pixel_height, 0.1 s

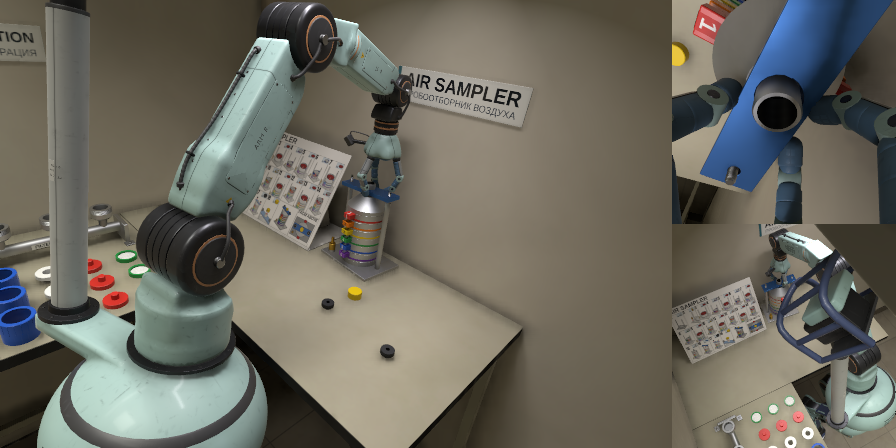R 145 364 986, 1 100 0, 76 0 64, 42, tips 0 -38 147, 18 16 144, -18 16 143. Base. Camera 586, 4 43 90, 99 -10 0

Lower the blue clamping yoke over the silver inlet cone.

R375190217500500500485t500515496i496491497m503491498 B500500500
